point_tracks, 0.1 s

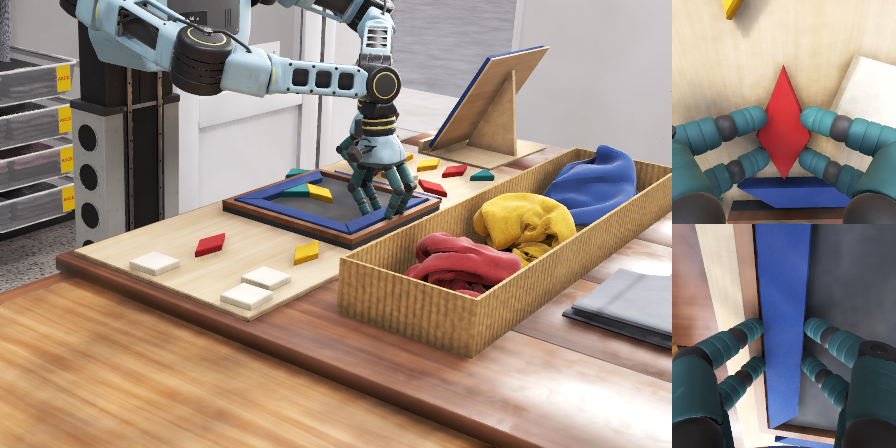R 83 -29 1729, 6 96 26, -82 -10 57, 31, tips 19 -23 131, 19 24 131, -19 23 131, -19 -24 131. L 67 -103 2030, -5 94 33, 79 24 -57, 21, tips 19 18 109, 19 -19 109, -19 -19 109, -19 19 109. Base. Camera 594, 5 -94 -34
0: (378.5, 140.2, 1.698)
1: (394.2, 208.2, 1.714)
2: (370.0, 205.6, 1.743)
3: (0.019, -0.023, 0.131)
4: (0.019, 0.024, 0.131)
5: (-0.019, 0.023, 0.131)
6: (-0.019, -0.024, 0.131)
10: (370.7, 117.2, 1.990)
11: (375.2, 175.6, 2.019)
12: (359.3, 171.4, 2.042)
13: (0.019, 0.018, 0.109)
14: (0.019, -0.019, 0.109)
15: (-0.019, -0.019, 0.109)
16: (-0.019, 0.019, 0.109)
base: (0.000, 0.000, 0.000)

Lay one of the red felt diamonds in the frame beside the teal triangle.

0: (378.5, 140.2, 1.698)
1: (396.0, 208.3, 1.712)
2: (368.3, 205.4, 1.746)
3: (0.019, -0.028, 0.131)
4: (0.019, 0.027, 0.131)
5: (-0.019, 0.027, 0.131)
6: (-0.019, -0.027, 0.131)
10: (370.7, 117.2, 1.990)
11: (371.7, 174.7, 2.024)
12: (362.6, 172.3, 2.037)
13: (0.019, 0.017, 0.109)
14: (0.019, -0.014, 0.109)
15: (-0.019, -0.014, 0.109)
16: (-0.019, 0.014, 0.109)
